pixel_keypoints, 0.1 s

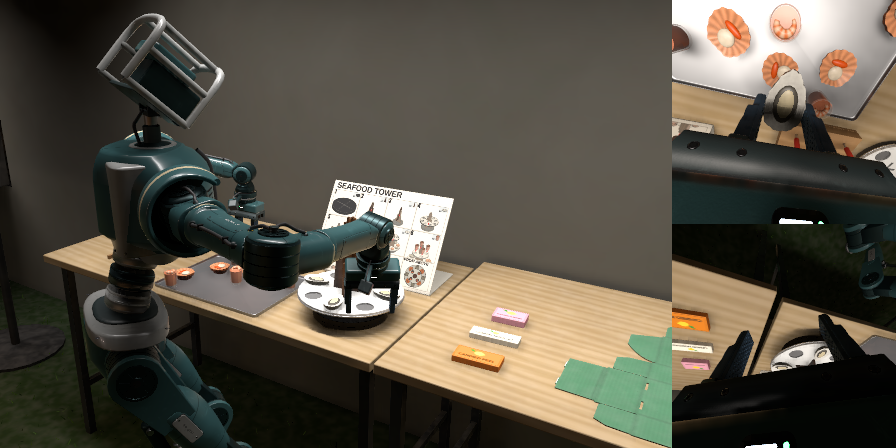R 74 178 1333, -1 80 60, -100 0 -1, 82. L -279 43 1953, 0 94 33, -86 -17 49, 44. Base. Camera 1543, 0 -95 -32

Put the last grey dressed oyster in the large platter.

R535559500557621500509622500 L424466493418518492432523494 B500500500
